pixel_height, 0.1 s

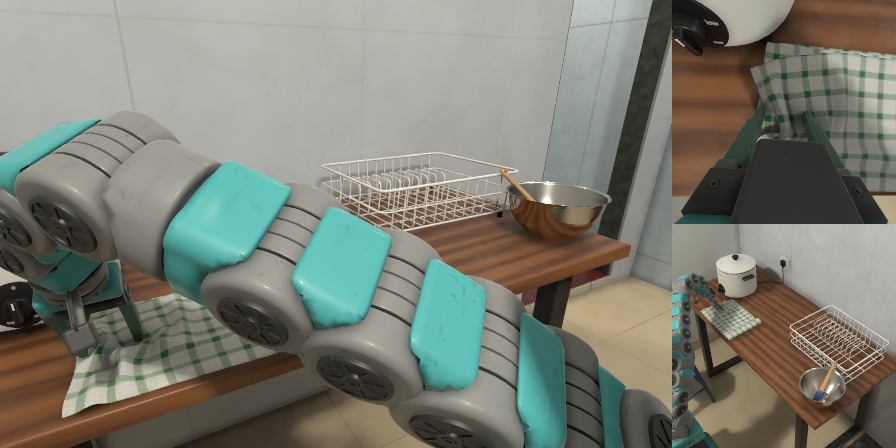R -307 323 440, -16 88 45, 90 -5 42, 56. Camera 341, 0 34 94, 100 1 0

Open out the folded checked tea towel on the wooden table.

R110342012499500499500
